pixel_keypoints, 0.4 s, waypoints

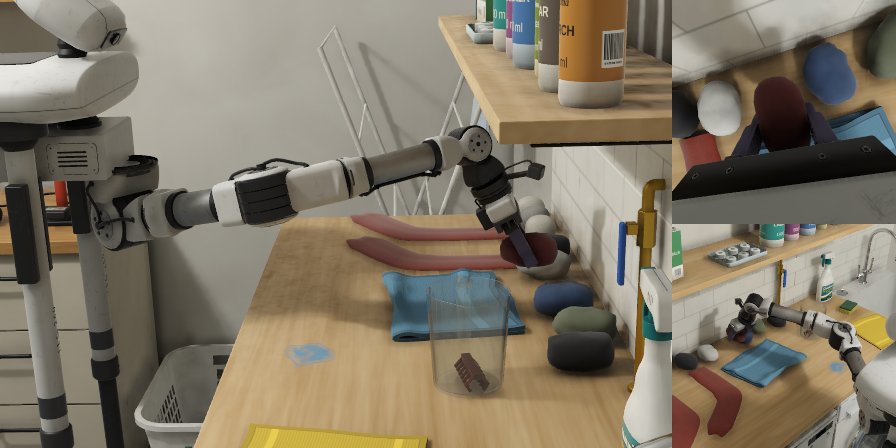R 339 54 1777, 50 85 19, -11 28 -95, 55. Camera 628, -4 -96 -27

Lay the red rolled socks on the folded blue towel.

R606469494637546493638565496
